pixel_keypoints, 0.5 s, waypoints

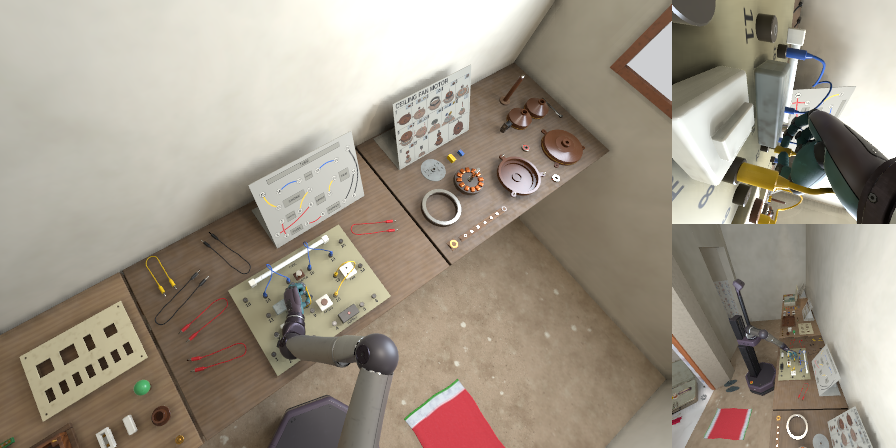R -104 227 1284, 55 -34 77, -67 -72 16, 0, tips 17 35 107, 20 55 109, 6 45 62, -10 43 56, -22 42 50. Base. Camera 1323, 9 -40 -91

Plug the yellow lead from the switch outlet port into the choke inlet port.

R448620501471596501469593500t501510495i501490493m500501500r500500500l500500500 B500500500
